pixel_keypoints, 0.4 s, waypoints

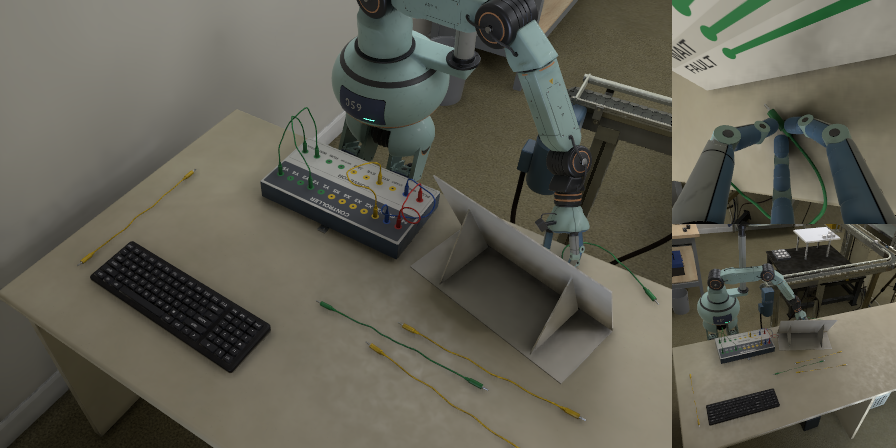R 538 103 1483, 4 98 18, -4 -18 98, 11, tips 0 -16 146, 13 2 144, -11 3 144. Base. Camera 1147, 0 -70 -71

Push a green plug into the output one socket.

R726495504727572508723568503t500500500i481494488m520493487 B500500500
